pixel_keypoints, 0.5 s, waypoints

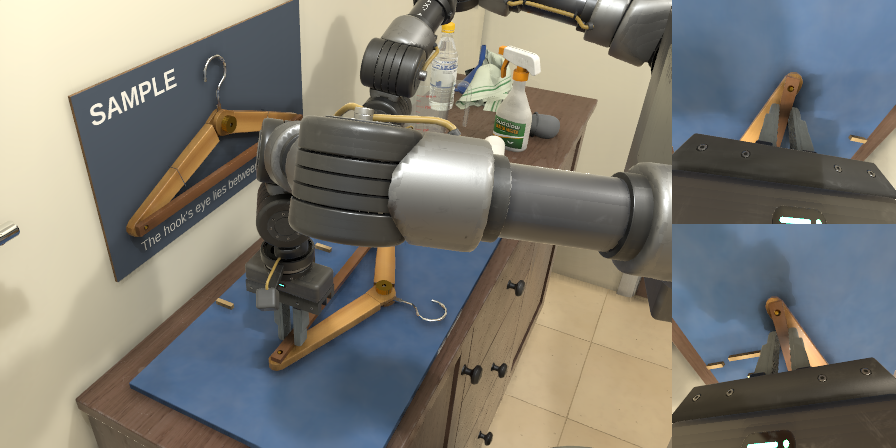R 80 -5 1125, 1 82 57, 89 25 -38, 15. L -62 154 894, 0 83 56, -89 -25 37, 15. Camera 675, 0 -83 -56

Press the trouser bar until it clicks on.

R546409503531492505558503499 L452564502440654506472671498
